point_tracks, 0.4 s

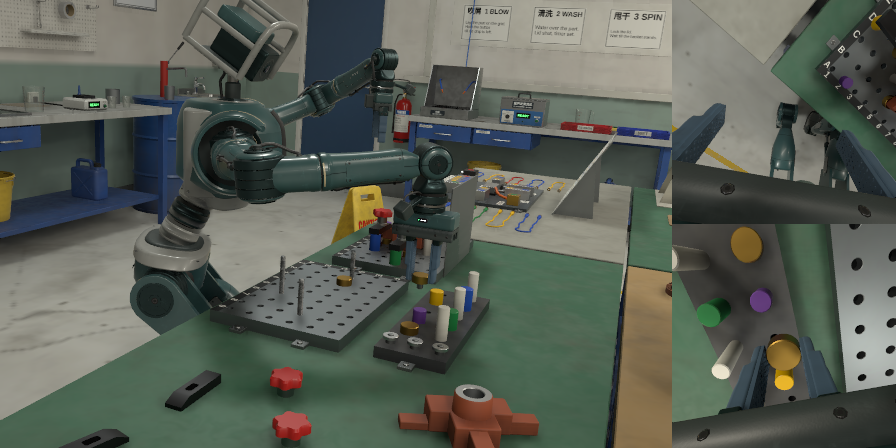R 156 92 1241, -6 97 23, -91 -15 38, 31. L 120 -249 1916, -7 97 24, 8 24 -97, 110. Base. Camera 467, 7 -97 -24
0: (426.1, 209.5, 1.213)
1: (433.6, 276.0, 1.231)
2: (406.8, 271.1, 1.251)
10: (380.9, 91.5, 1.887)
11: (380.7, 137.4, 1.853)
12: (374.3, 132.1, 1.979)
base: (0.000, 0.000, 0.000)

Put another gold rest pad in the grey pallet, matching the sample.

0: (382.1, 208.3, 1.188)
1: (382.0, 274.6, 1.212)
2: (371.5, 272.6, 1.220)
10: (380.8, 91.5, 1.887)
11: (380.7, 137.4, 1.853)
12: (374.2, 132.1, 1.978)
base: (0.000, 0.000, -0.001)
